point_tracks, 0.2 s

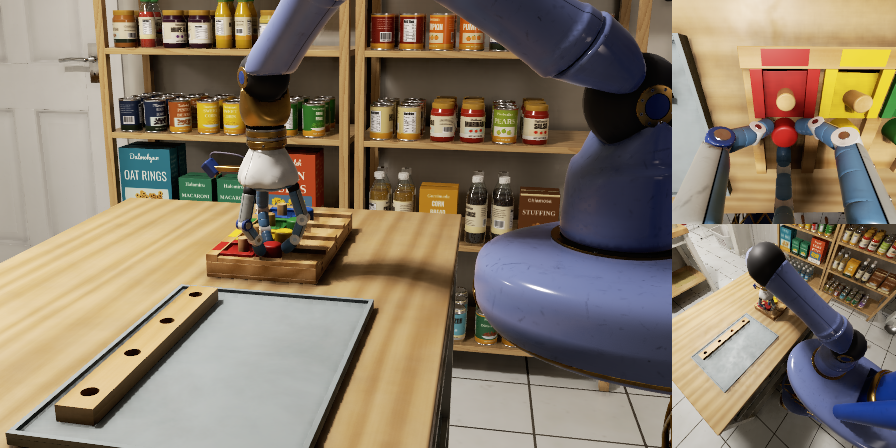R -99 29 1129, 2 96 28, 66 -22 72, 29, tips 0 -21 147, 19 12 147, -21 12 147. Base. Camera 384, 0 -96 -27
0: (266.7, 164.9, 1.095)
1: (258.2, 245.8, 1.111)
2: (281.5, 238.1, 1.146)
3: (0.000, -0.021, 0.147)
4: (0.019, 0.012, 0.147)
5: (-0.021, 0.012, 0.147)
base: (0.000, 0.000, 0.000)

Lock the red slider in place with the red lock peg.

0: (266.7, 164.9, 1.095)
1: (256.6, 246.4, 1.108)
2: (282.9, 237.6, 1.149)
3: (0.000, -0.026, 0.147)
4: (0.023, 0.014, 0.147)
5: (-0.024, 0.014, 0.147)
